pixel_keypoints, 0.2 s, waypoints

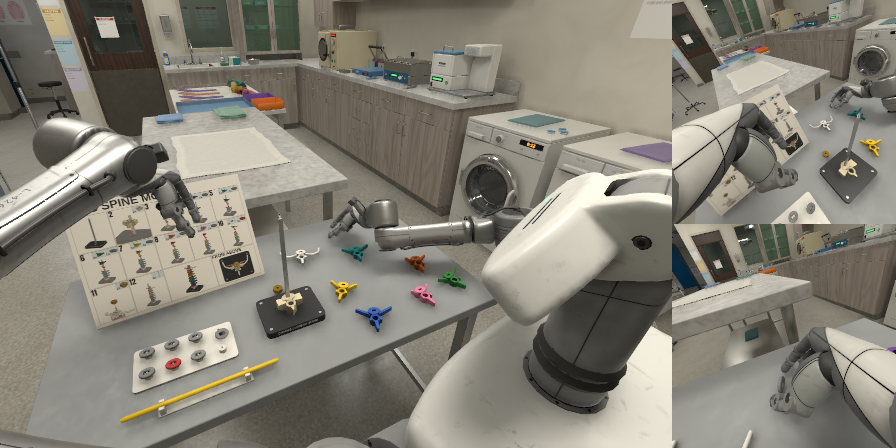R -10 19 1122, -73 55 42, 12 -50 86, 23, tips 14 23 134, 17 78 135, 7 47 80, -11 44 72. L -279 -3 650, 34 77 54, 19 51 -84, 21, tips 14 -25 134, 17 -76 136, 7 -47 81, -11 -43 71. Base. Camera 1394, 0 -86 -51

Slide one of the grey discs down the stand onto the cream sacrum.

R521481518493517514495505521t500500500i500499500m501500499r501500500 L317418500355504504358491497t500500499i500500499m500500500r500500500 B500500500
